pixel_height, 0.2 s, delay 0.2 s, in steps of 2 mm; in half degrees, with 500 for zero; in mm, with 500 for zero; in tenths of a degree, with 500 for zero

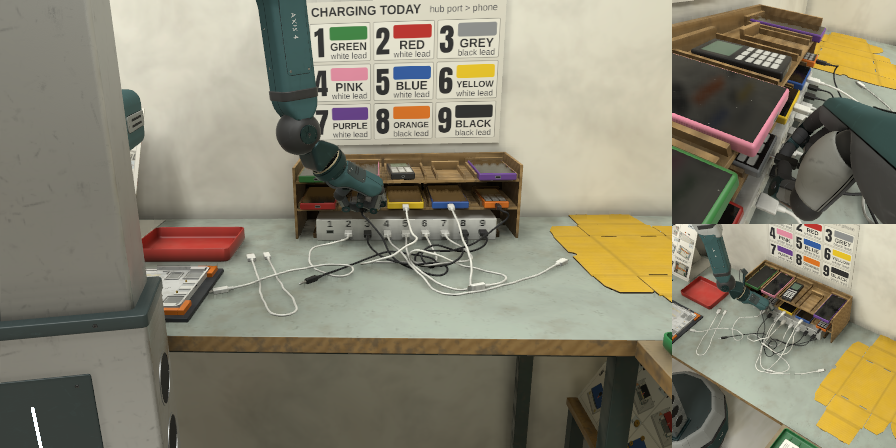R 43 296 1062, -2 85 52, 99 7 -8, 0, tips 16 37 105, 19 55 109, 7 45 63. Base. Camera 1178, -1 29 96, 100 3 0

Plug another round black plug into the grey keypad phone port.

R361212441499499499501t506518489i505481485m500500500 B500500500
